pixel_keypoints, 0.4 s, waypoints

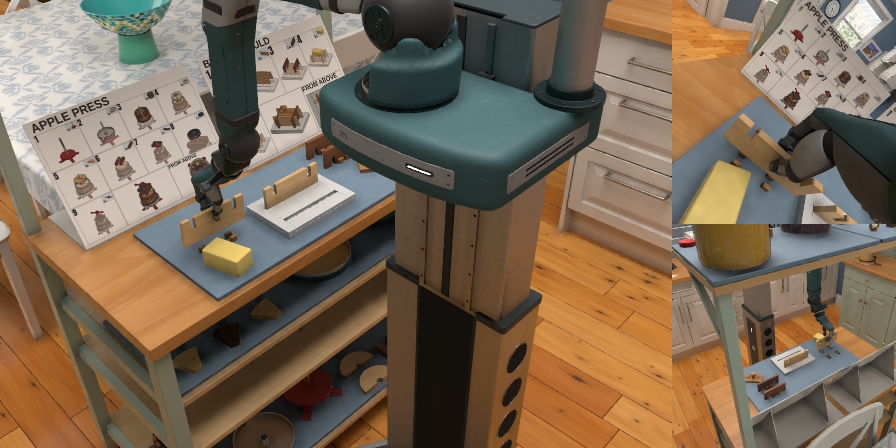R -262 -24 1519, 4 81 59, -70 -40 59, 5, tips 15 35 124, 21 55 126, 5 56 125. Base. Camera 961, -4 -81 -59

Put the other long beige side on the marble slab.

R372401490383476492378472489t502516494i499488495m500495498 B500500500
